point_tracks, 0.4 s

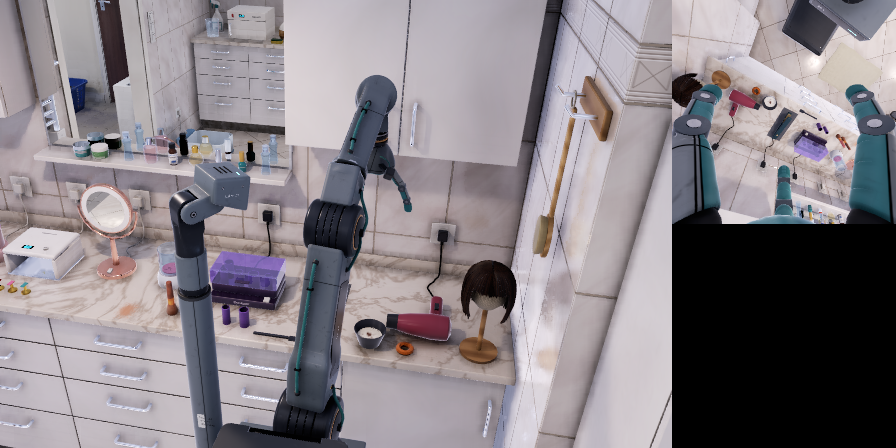R 84 -48 1435, 0 87 50, -98 -10 18, 142, tips 0 -82 147, 71 41 147, -71 41 147. Camera 1267, 3 -87 -49
0: (372.9, 154.2, 1.375)
1: (406.5, 205.5, 1.421)
2: (336.8, 198.8, 1.449)
3: (0.000, -0.082, 0.147)
4: (0.071, 0.041, 0.147)
5: (-0.071, 0.041, 0.147)

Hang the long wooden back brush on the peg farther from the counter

0: (384.0, 149.4, 1.344)
1: (428.9, 194.0, 1.383)
2: (361.8, 191.5, 1.453)
